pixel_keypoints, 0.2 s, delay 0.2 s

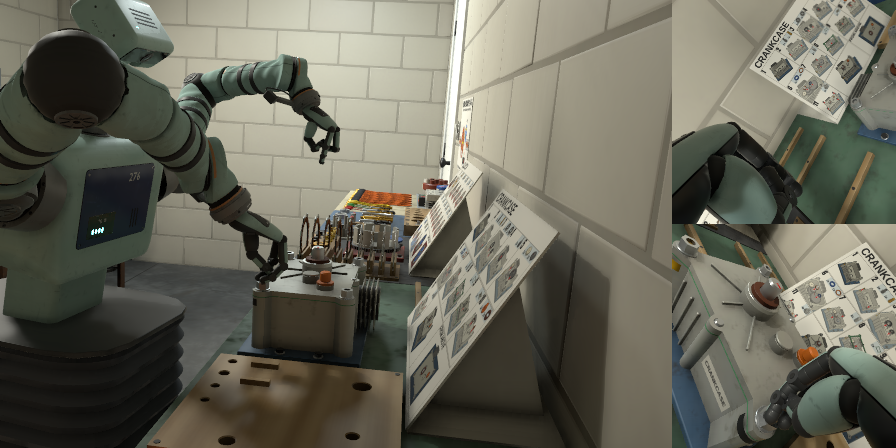R -114 85 934, -5 98 18, 96 0 29, 0, tips 13 56 93, 17 33 98, 4 39 99. L -30 -138 1284, -6 98 18, -89 -14 44, 0, tips 18 -37 67, 14 -40 105, 5 -37 62. Camera 1241, 6 -98 -18

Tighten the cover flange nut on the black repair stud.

R428469501412583497439582505t500465512i501524507m499519507 L488317501481402501489403501t500500500i500499500m500500500
